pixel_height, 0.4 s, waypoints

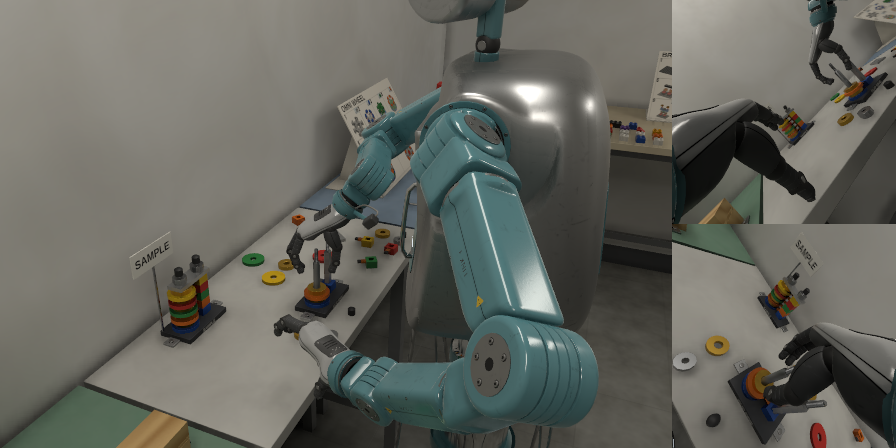R -41 610 1057, -1 100 4, -100 -1 4, 48, tips 15 16 124, 21 78 125, 4 78 125. L -57 628 782, -41 77 49, 49 64 -59, 96, tips 15 12 123, 21 -106 124, 4 -106 125. Base. Camera 710, 0 44 90, 100 0 0

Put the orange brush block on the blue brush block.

R312234163500498500501t500500500i500501500 L301359082 B500500500
